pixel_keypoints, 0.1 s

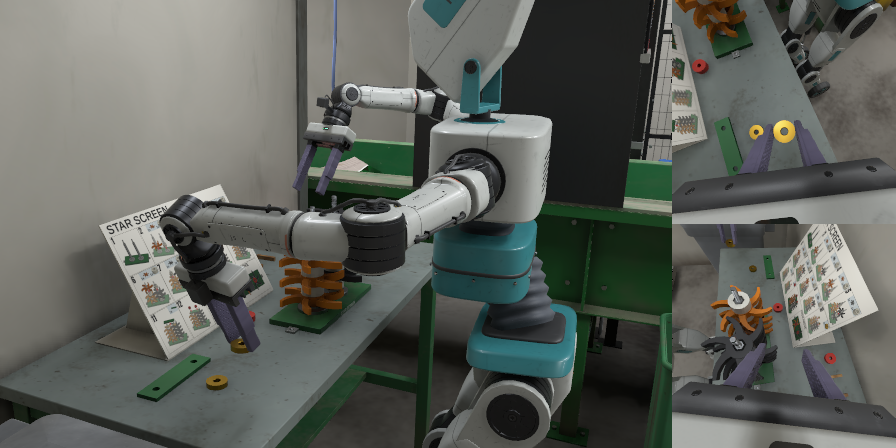R -67 -92 1648, -36 92 -18, -77 -18 62, 68. L -162 198 1142, 25 79 56, 78 18 -60, 39. Base. Camera 630, 1 -96 -27

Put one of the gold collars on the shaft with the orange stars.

R475389512467456514445448518 L391554526419632535410627515 B500500500
